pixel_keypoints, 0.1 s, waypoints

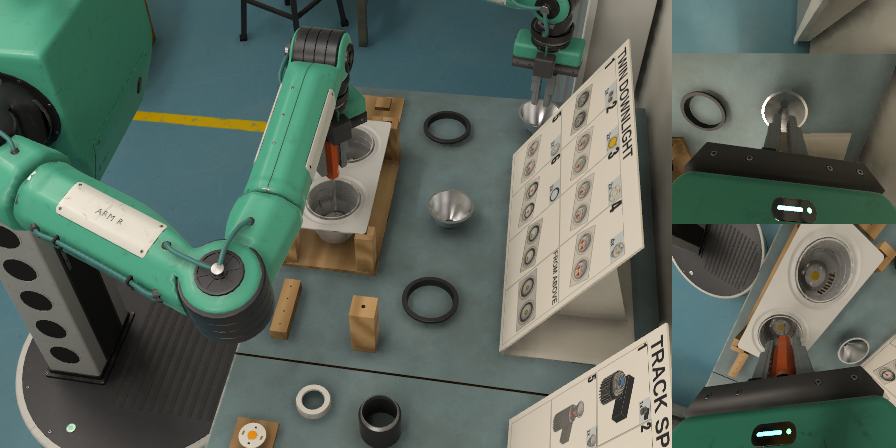R -8 -95 1325, 6 66 75, 85 -42 30, 25. L 362 -223 1503, 6 67 74, 93 23 -28, 9. Base. Camera 1868, -6 -67 -74

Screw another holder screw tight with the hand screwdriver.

R489321501489412504499405498 L712226500712313499693308500 B500500500
